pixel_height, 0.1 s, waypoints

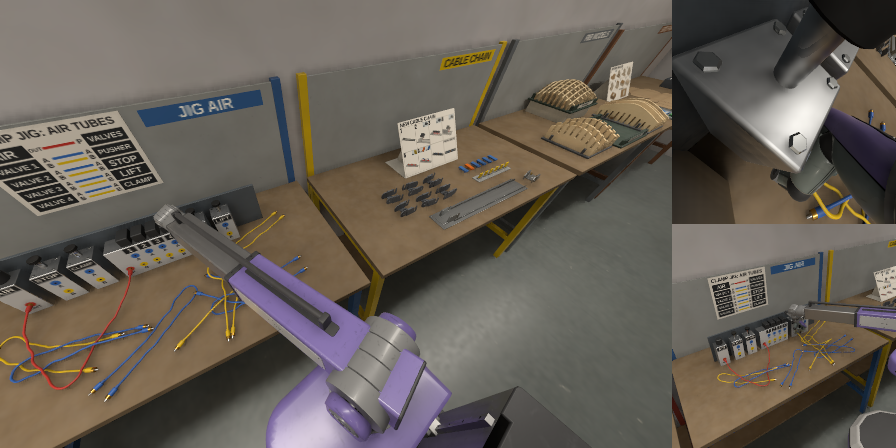R -529 800 612, -26 95 -15, 79 30 53, 0, tips 18 36 106, 19 57 103, 7 32 70, -7 29 64, -17 31 56. Base. Camera 838, 0 73 68, 100 0 0

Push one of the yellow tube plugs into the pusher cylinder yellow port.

R207247037501500501501t500497500i500503501m500500500r500500500l500500502 B500500500
